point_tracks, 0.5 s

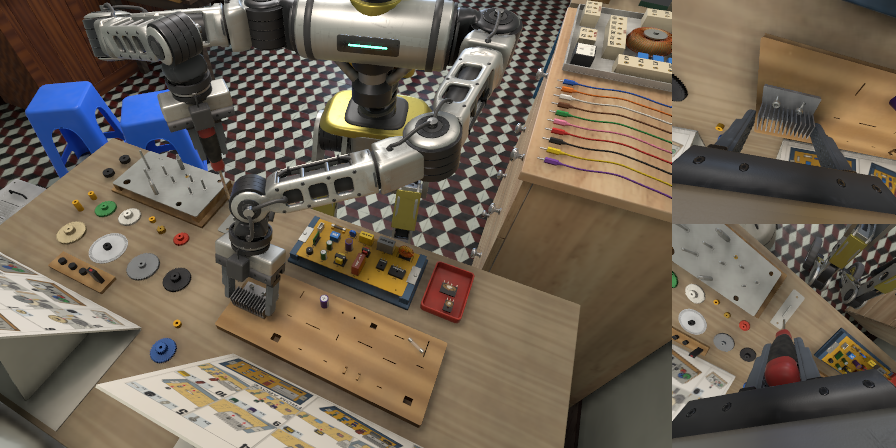R -231 -139 750, 3 63 77, 91 -33 24, 29. L -156 135 730, -13 84 53, 90 32 -29, 77. Base. Camera 673, -2 -64 -77
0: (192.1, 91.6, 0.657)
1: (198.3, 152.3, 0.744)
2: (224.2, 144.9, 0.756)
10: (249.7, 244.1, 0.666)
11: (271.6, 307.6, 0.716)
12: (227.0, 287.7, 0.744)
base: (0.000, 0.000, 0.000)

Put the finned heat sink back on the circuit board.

0: (192.2, 91.4, 0.657)
1: (206.1, 150.0, 0.747)
2: (216.9, 146.9, 0.752)
10: (250.7, 245.5, 0.669)
11: (268.9, 307.0, 0.722)
12: (231.4, 290.2, 0.745)
